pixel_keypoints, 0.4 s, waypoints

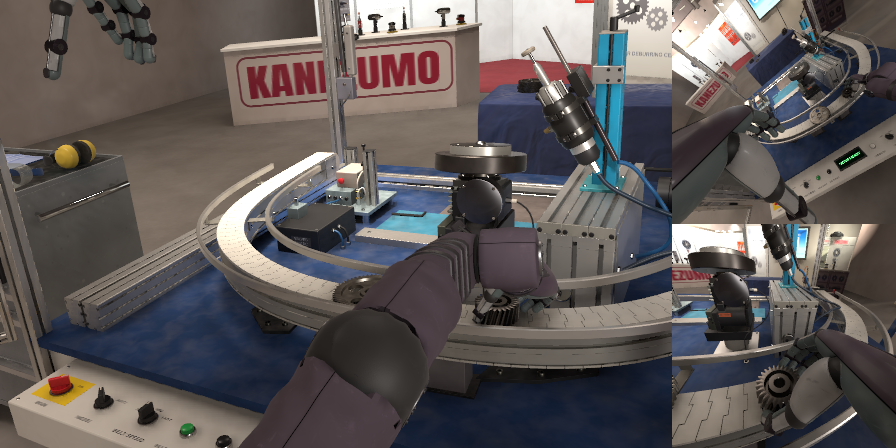R 257 129 1048, -18 62 77, 80 -37 48, 66, tips 15 1 140, 21 82 141, 4 82 141, -12 80 136, -27 84 121. L -264 -185 740, 9 93 35, -49 34 -80, 114, tips 15 24 137, 21 -109 141, 4 -109 140, -13 -110 136, -28 -111 118. Camera 670, -9 -93 -35

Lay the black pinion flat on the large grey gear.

R688554500643632504673605496t502535496i499481497m500491498r500497500l500497500 L243111499217268500309243500
